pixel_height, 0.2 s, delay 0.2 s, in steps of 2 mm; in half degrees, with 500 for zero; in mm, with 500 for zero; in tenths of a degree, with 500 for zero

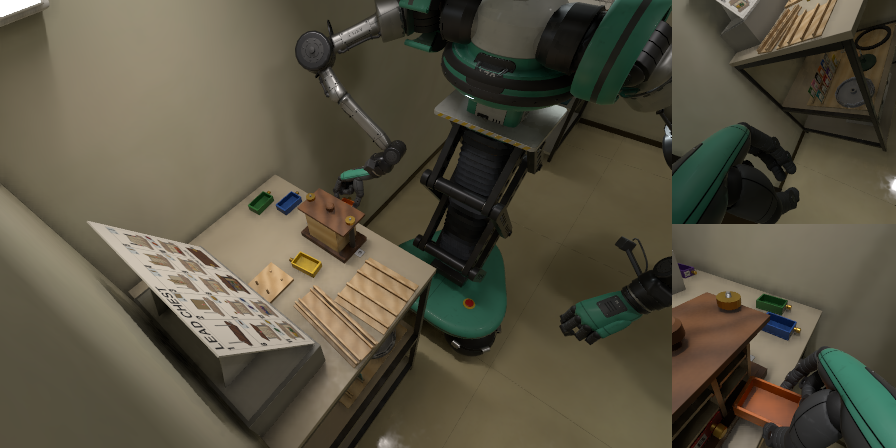R -49 831 747, -27 88 -39, -83 0 56, 25, tips 16 20 124, 15 73 125, 6 45 62, -10 43 56, -22 42 51. L 457 827 336, 0 100 0, 98 0 18, 13, tips 15 -33 124, 24 -61 125, 7 -61 125, -10 -40 66, -21 -39 60. Base. Camera 1672, -7 78 63, 100 9 0

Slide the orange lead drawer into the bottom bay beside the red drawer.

R344204421500497499485t502521495i502480495m500500500r500500500l500500500 Lt500500500i501499500m500500500r500500500l500500500 B500500500
